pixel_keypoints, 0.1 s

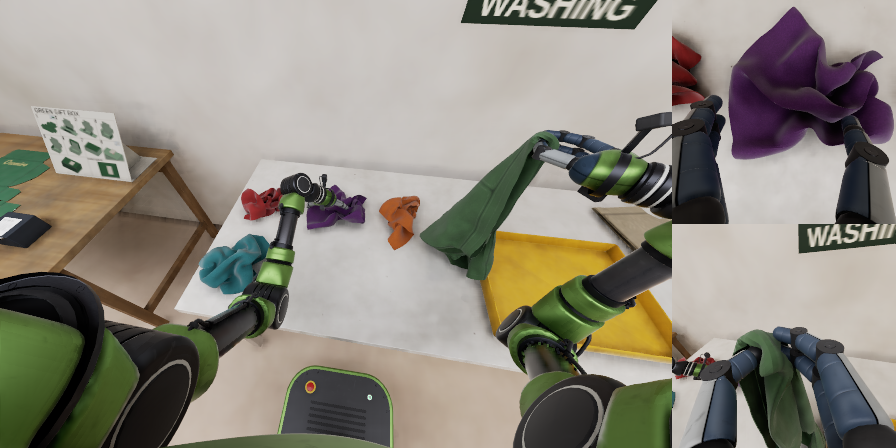R 400 -157 438, -15 -66 73, 99 -12 9, 0, tips 0 -15 143, 12 -3 144, -12 -4 145. L -35 -74 917, 7 14 99, 99 11 -9, 126, tips 0 75 146, 12 -74 147, -12 -74 147. Base. Head 8 52. Camera 760, 0 -61 -79

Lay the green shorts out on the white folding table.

R773423499704376499713375499t500525486i500482489m500480487 L487464525t500500500i500499500m500500500 B500500500
